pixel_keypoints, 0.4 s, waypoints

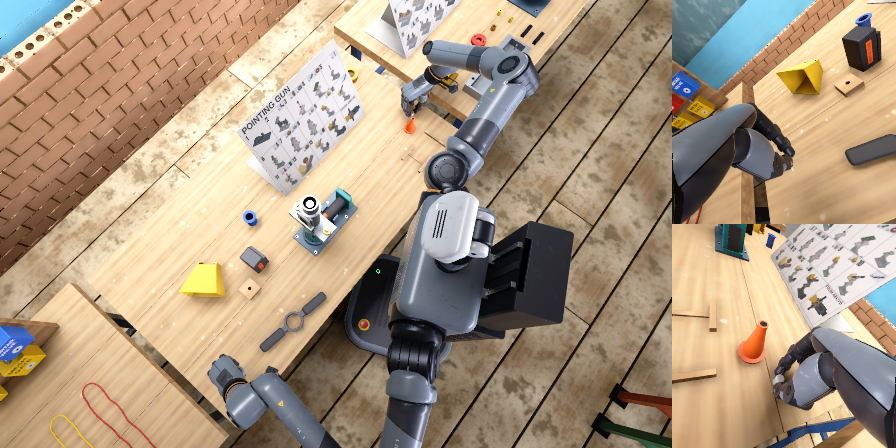R 270 -401 1468, 6 44 89, -98 18 -2, 0, tips 16 35 123, 25 58 124, 6 44 71, -13 40 63. L -271 388 1114, 0 30 95, 80 57 -18, 0, tips 15 -40 122, 24 -51 124, 6 -44 69, -13 -41 61. Base. Camera 1302, 0 -29 -96

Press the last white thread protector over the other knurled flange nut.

R578292497579329497571331497t502509498i499492497m500500495r500501496 L387715501403717500395707501t502497500i500502500m500500501r500500500 B500500500
